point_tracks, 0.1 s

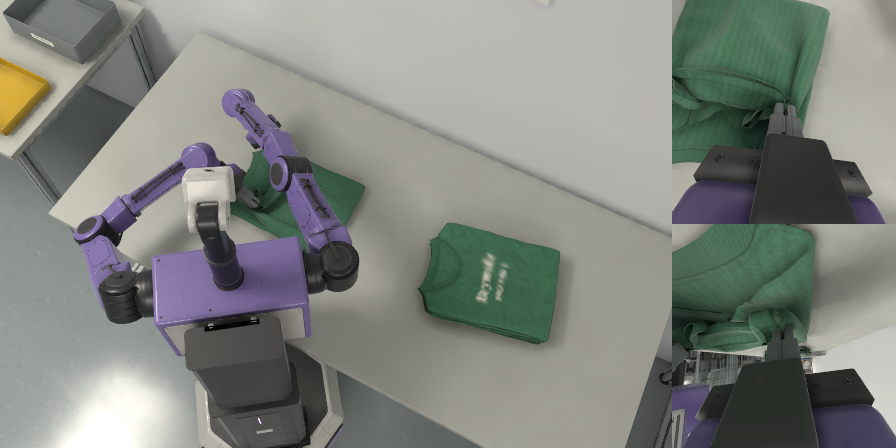R -156 -204 2036, 58 67 47, 51 -74 44, 4. L -239 -63 1964, 64 56 53, -42 83 -37, 4. Base. Camera 2582, 1 -45 -89
0: (257.3, 124.8, 1.980)
1: (280.6, 157.2, 2.031)
2: (284.9, 151.6, 2.041)
10: (221.3, 176.3, 1.901)
11: (249.9, 204.5, 1.960)
12: (253.8, 197.6, 1.968)
base: (0.000, 0.000, 0.000)

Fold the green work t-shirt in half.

0: (257.1, 124.8, 1.979)
1: (280.6, 156.7, 2.032)
2: (284.5, 151.6, 2.041)
10: (221.4, 176.3, 1.900)
11: (249.8, 204.2, 1.960)
12: (253.3, 198.1, 1.968)
